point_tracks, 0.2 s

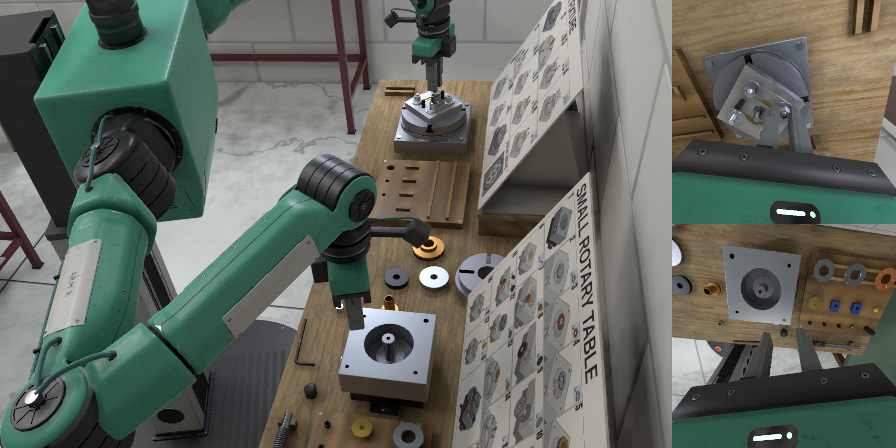R 25 116 918, 12 73 67, 7 67 -74, 30. L 216 -308 1490, 12 74 66, 54 -61 58, 12. Base. Camera 906, -12 -73 -67
0: (344.0, 245.8, 0.838)
1: (352.0, 295.5, 0.937)
2: (355.4, 323.5, 0.900)
10: (432.5, 31.5, 1.411)
11: (437.1, 78.7, 1.499)
12: (430.4, 85.9, 1.481)
base: (0.000, 0.000, 0.000)

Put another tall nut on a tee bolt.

0: (344.0, 245.8, 0.838)
1: (352.0, 295.3, 0.937)
2: (355.3, 323.6, 0.900)
10: (432.2, 29.7, 1.408)
11: (437.0, 75.2, 1.503)
12: (429.8, 86.2, 1.473)
